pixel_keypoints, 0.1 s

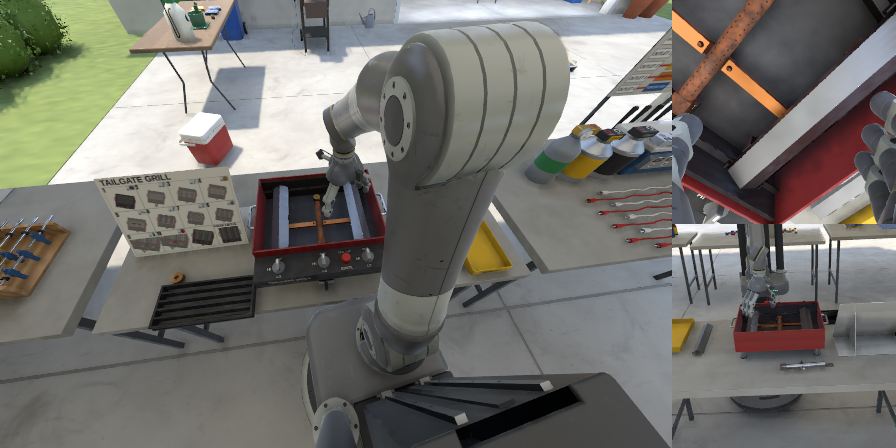R 28 -91 764, 4 55 83, 66 -64 39, 142, tips 0 -85 176, 30 81 178, 0 81 178, -30 81 178. Base. Head -15 55. Camera 773, 0 -57 -82

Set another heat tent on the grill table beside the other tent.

R509419503494475516525442491t500511500i500489500m500488500r500489500 B500500500 E499500
